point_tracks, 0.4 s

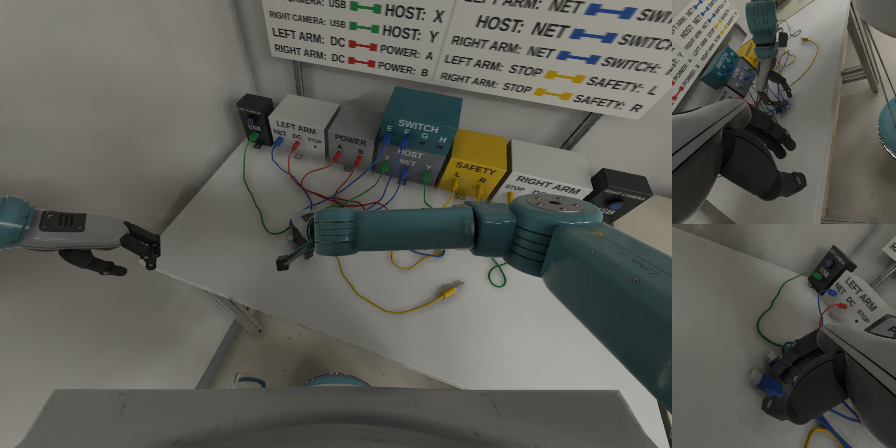R -72 51 601, -12 60 79, -35 -77 53, 26, tips 15 26 124, 24 67 125, 6 66 125. L -332 67 435, 0 57 82, -91 34 -24, 28, tips 15 -25 124, 24 -68 126, 7 -68 125. Base. Head 0 55. Camera 548, 0 -57 -82
0: (304.4, 212.0, 0.505)
1: (306.1, 253.9, 0.588)
2: (300.2, 237.3, 0.613)
3: (0.015, 0.026, 0.124)
4: (0.024, 0.067, 0.125)
5: (0.006, 0.066, 0.125)
10: (74.1, 221.8, 0.336)
11: (116.7, 269.5, 0.429)
12: (148.9, 258.3, 0.441)
13: (0.015, -0.025, 0.124)
14: (0.024, -0.068, 0.126)
15: (0.007, -0.068, 0.125)
base: (0.000, 0.000, 0.000)
head: (0.001, 0.965)

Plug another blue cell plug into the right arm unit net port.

0: (305.4, 215.1, 0.514)
1: (306.3, 254.2, 0.599)
2: (301.8, 241.5, 0.618)
3: (0.015, 0.032, 0.124)
4: (0.024, 0.061, 0.125)
5: (0.006, 0.062, 0.125)
10: (74.4, 221.8, 0.337)
11: (116.8, 269.4, 0.429)
12: (149.2, 258.2, 0.441)
15: (0.006, -0.069, 0.125)
